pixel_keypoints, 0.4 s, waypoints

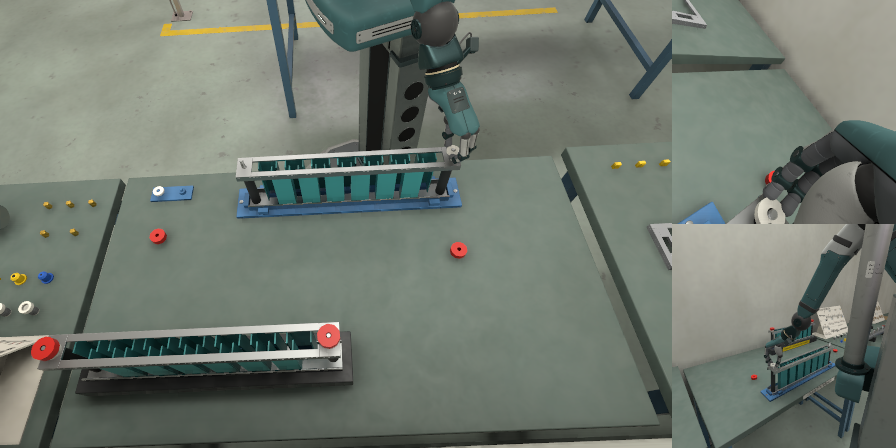R 237 -152 783, 7 49 87, 37 80 -48, 19, tips 15 29 125, 25 62 126, 6 62 125. Base. Camera 773, -4 -50 -86

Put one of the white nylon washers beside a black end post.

R628326513612385506617397516t501507498i499496499m500498499 B500500500
